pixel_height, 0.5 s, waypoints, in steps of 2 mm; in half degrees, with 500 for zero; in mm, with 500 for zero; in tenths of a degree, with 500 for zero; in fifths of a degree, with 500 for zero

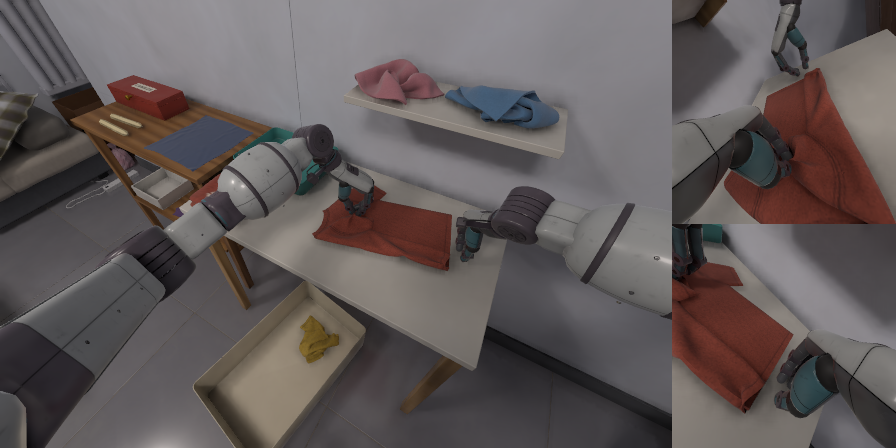R 344 606 450, -2 99 -11, 21 11 97, 14, tips 21 41 153, 30 75 155, 6 75 155. L 58 607 606, 0 100 0, -100 0 -2, 0, tips 22 -51 151, 30 -70 154, 7 -64 152. Base. Head 12 48. Camera 1382, 0 74 67, 100 0 0

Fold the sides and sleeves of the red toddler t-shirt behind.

R463250387500500500501t500500500i500500500m499500499 L353207397t504473487i499523490m499505497 B500500500 E500500
